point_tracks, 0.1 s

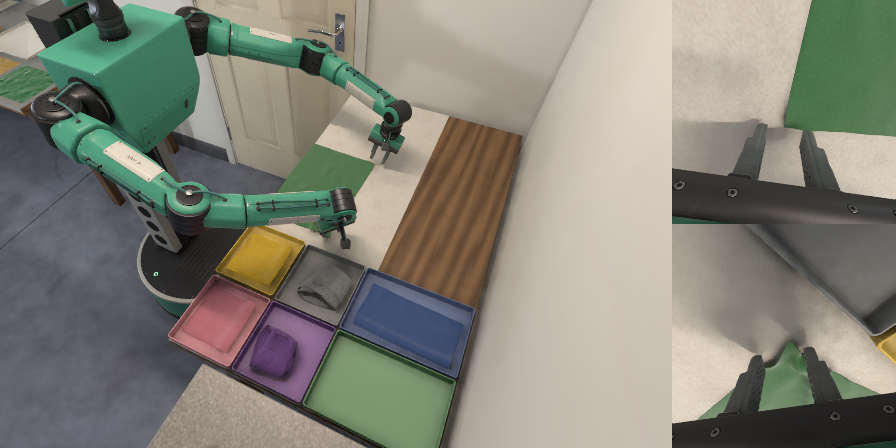R -16 21 1228, -14 35 93, -91 33 -27, 40. L 152 -238 1419, -20 53 82, -88 -46 8, 34. Base. Camera 1013, 0 -61 -79
0: (335.6, 215.6, 1.117)
1: (338.7, 226.5, 1.236)
2: (321.1, 233.0, 1.220)
10: (387.7, 132.7, 1.320)
11: (370.7, 153.3, 1.422)
12: (384.0, 160.1, 1.417)
base: (0.000, 0.000, 0.000)

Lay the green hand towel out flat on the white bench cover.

0: (333.3, 205.5, 1.100)
1: (339.3, 222.5, 1.213)
2: (320.7, 229.2, 1.197)
10: (386.3, 126.7, 1.306)
11: (371.8, 149.8, 1.408)
12: (386.2, 155.7, 1.399)
